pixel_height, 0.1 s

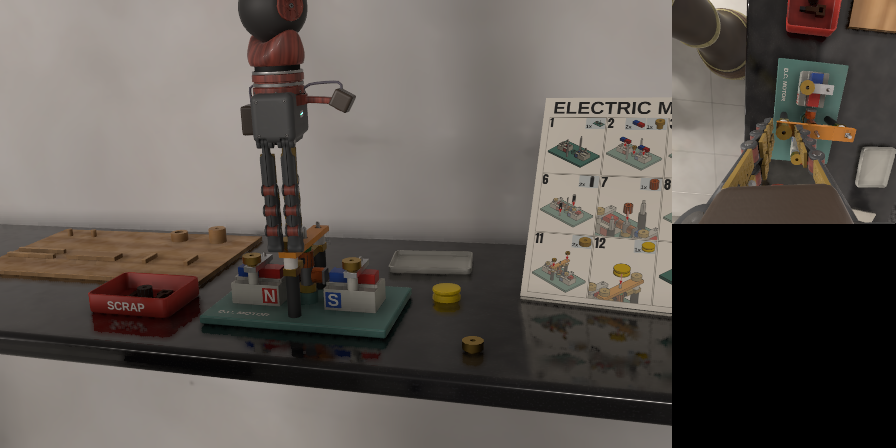R -73 246 906, 0 100 0, 16 0 99, 33. Camera 376, -1 26 97, 100 5 0

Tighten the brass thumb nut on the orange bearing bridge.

R289230131500500500467
